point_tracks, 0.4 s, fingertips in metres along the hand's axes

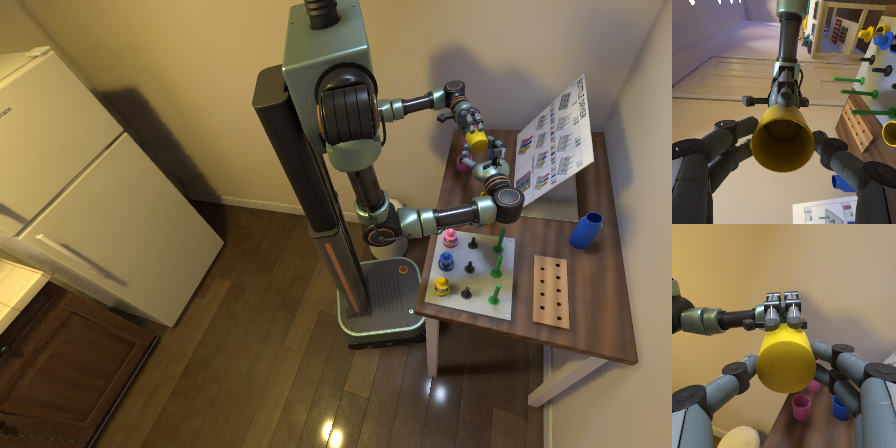R 415 -229 955, -4 -78 62, 97 -17 -15, 43, tips 0 -30 145, 12 31 146, -12 30 146. L 414 -259 978, 4 78 -62, 23 60 77, 46, tips 0 32 146, 12 -31 147, -12 -31 147. Base. Camera 994, -23 -60 -77
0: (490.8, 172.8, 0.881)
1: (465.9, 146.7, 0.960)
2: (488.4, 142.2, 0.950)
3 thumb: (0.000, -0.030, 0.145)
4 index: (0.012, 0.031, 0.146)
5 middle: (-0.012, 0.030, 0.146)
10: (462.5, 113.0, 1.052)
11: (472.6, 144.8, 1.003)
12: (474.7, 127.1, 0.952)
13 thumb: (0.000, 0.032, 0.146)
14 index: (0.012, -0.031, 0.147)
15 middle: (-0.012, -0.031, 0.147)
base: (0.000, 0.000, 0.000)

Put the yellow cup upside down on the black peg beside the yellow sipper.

0: (490.7, 172.8, 0.881)
1: (468.4, 146.1, 0.959)
2: (485.7, 142.7, 0.951)
3 thumb: (0.000, -0.017, 0.142)
4 index: (0.012, 0.020, 0.144)
5 middle: (-0.012, 0.020, 0.144)
10: (462.6, 113.0, 1.052)
11: (472.3, 147.3, 1.010)
12: (475.1, 124.4, 0.945)
13 thumb: (0.000, 0.043, 0.146)
14 index: (0.012, -0.042, 0.147)
15 middle: (-0.012, -0.042, 0.147)
